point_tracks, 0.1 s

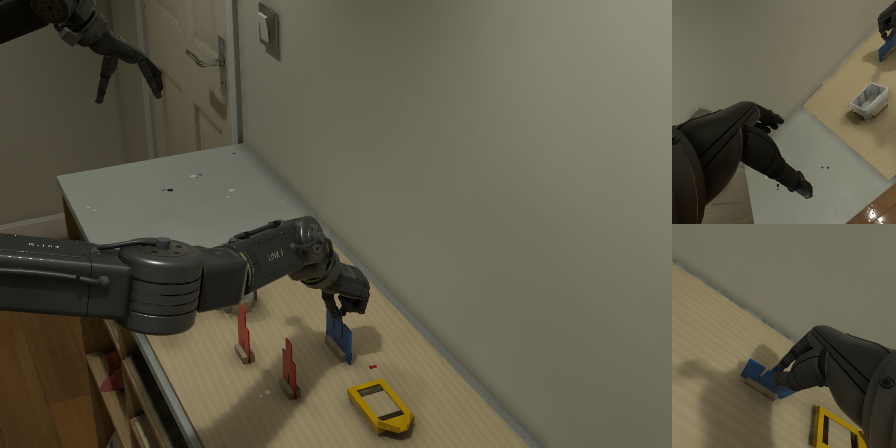R 6 136 1468, -10 78 62, 90 -20 39, 0, tips 13 32 105, 14 44 105, 5 37 62, -8 34 55, -18 33 50. L -358 -223 1630, -1 88 47, -95 14 -28, 81, tips 13 10 103, 18 -89 104, 3 -90 105, -11 -90 102, -24 -88 86. Base. Camera 1767, 1 -88 -48
0: (347.1, 251.9, 1.393)
1: (333.2, 311.8, 1.464)
2: (344.7, 308.8, 1.472)
3: (0.013, 0.032, 0.105)
4: (0.014, 0.044, 0.105)
5: (0.005, 0.037, 0.062)
6: (-0.008, 0.034, 0.055)
7: (-0.018, 0.033, 0.050)
10: (121.0, 26.2, 1.573)
11: (98.0, 97.2, 1.616)
12: (156.9, 91.3, 1.644)
13: (0.013, 0.010, 0.103)
14: (0.018, -0.089, 0.104)
15: (0.003, -0.090, 0.105)
16: (-0.011, -0.090, 0.102)
17: (-0.024, -0.088, 0.086)
base: (0.000, 0.000, 0.000)

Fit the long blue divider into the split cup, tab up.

0: (347.0, 251.1, 1.393)
1: (333.1, 311.0, 1.464)
2: (344.6, 307.9, 1.472)
3: (0.013, 0.039, 0.102)
4: (0.015, 0.036, 0.103)
5: (0.005, 0.037, 0.059)
6: (-0.008, 0.034, 0.052)
7: (-0.017, 0.033, 0.048)
10: (121.0, 26.2, 1.573)
11: (98.0, 97.1, 1.616)
12: (156.9, 91.3, 1.644)
